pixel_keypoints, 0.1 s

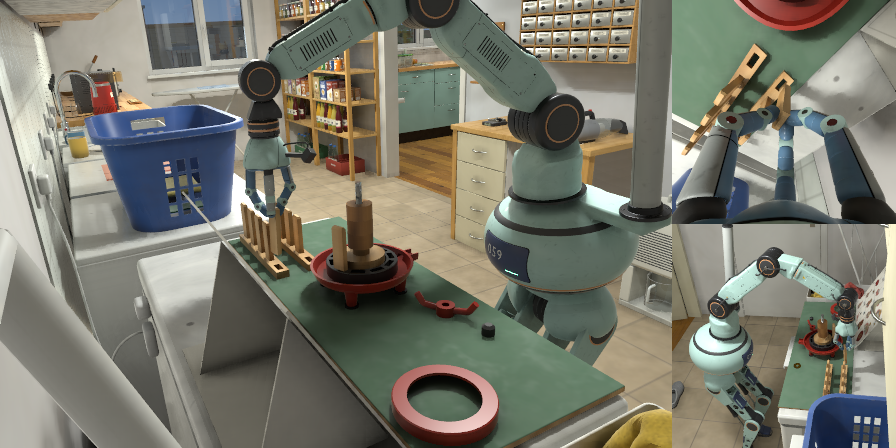R -127 -26 1026, 5 94 34, -78 25 -58, 4, tips 0 -14 146, 6 6 143, -5 6 144. Base. Camera 473, -6 -94 -34

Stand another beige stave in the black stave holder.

R433373484444461491433468478t500523486i480485483m522484481 B500500500
